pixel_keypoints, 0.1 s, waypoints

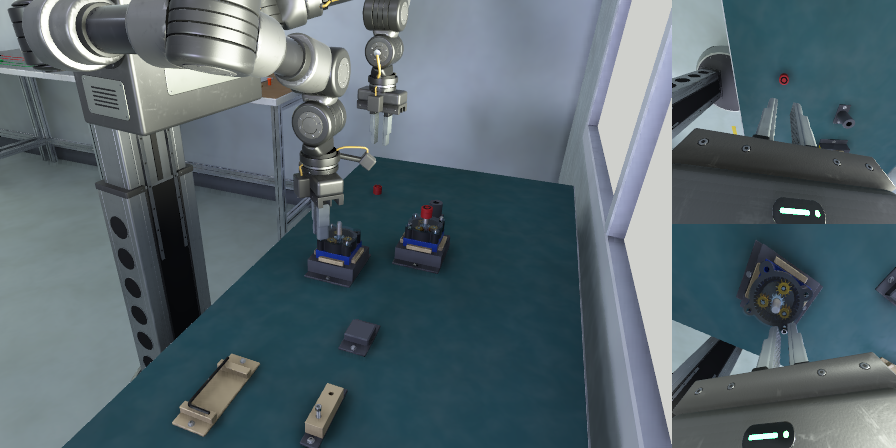R -28 11 889, -1 88 47, 35 44 -82, 12. L 108 -209 1181, -1 88 47, 85 25 -47, 20. Base. Camera 515, 1 -88 -47

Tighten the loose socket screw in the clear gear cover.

R484417500477505492493510508 L545299499550374500536370500
